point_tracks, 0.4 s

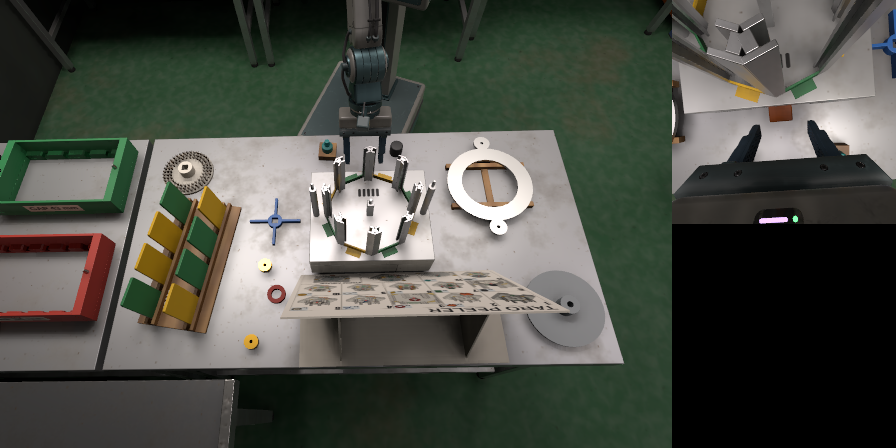R 66 -156 935, 3 69 72, -100 2 3, 66. Base. Camera 848, -3 -43 -90
0: (364.1, 110.6, 0.849)
1: (381.5, 156.2, 0.934)
2: (344.7, 156.9, 0.936)
base: (0.000, 0.000, 0.000)

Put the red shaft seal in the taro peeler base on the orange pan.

0: (332.6, 97.8, 0.842)
1: (352.3, 136.6, 0.945)
2: (316.1, 135.7, 0.949)
